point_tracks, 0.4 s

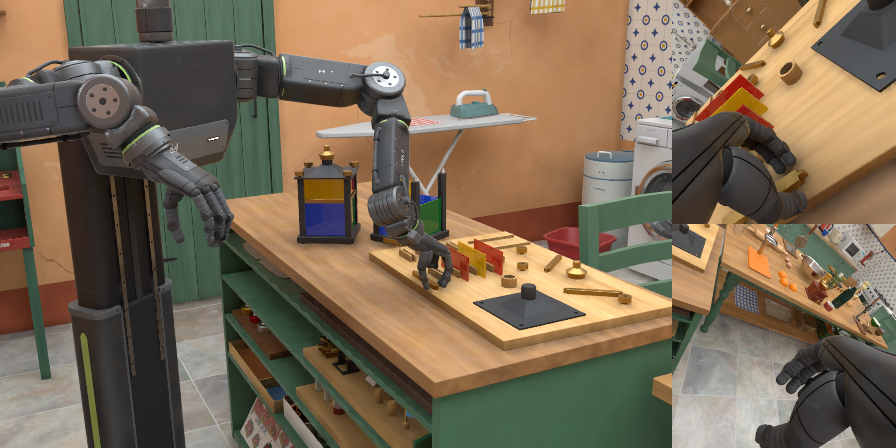R -180 15 997, 3 96 26, 98 2 -18, 40, tips 13 13 104, 18 66 105, 3 66 106, -10 66 102, -23 68 92. L 204 122 1577, 3 96 27, -89 15 -43, 25, tips 12 -21 104, 19 -58 105, 5 -59 105, -8 -34 50, -18 -33 46. Base. Camera 572, -3 -96 -26
0: (190.1, 143.6, 0.965)
1: (175.8, 233.9, 1.002)
2: (219.5, 234.7, 0.992)
3: (0.013, 0.013, 0.104)
4: (0.018, 0.066, 0.105)
5: (0.003, 0.066, 0.106)
6: (-0.010, 0.066, 0.102)
7: (-0.023, 0.068, 0.092)
10: (433.6, 226.4, 1.545)
11: (424.4, 284.0, 1.567)
12: (442.4, 280.0, 1.586)
13: (0.012, -0.021, 0.104)
14: (0.019, -0.058, 0.105)
15: (0.005, -0.059, 0.105)
16: (-0.008, -0.034, 0.050)
17: (-0.018, -0.033, 0.046)
base: (0.000, 0.000, 0.000)

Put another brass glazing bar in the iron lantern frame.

0: (190.3, 143.6, 0.965)
1: (175.9, 233.9, 1.002)
2: (219.7, 234.7, 0.992)
6: (-0.010, 0.067, 0.102)
7: (-0.023, 0.067, 0.092)
10: (433.6, 220.6, 1.541)
11: (424.1, 278.5, 1.563)
12: (442.8, 274.5, 1.583)
13: (0.013, -0.019, 0.104)
14: (0.020, -0.060, 0.105)
15: (0.005, -0.058, 0.105)
16: (-0.008, -0.034, 0.054)
17: (-0.018, -0.033, 0.049)
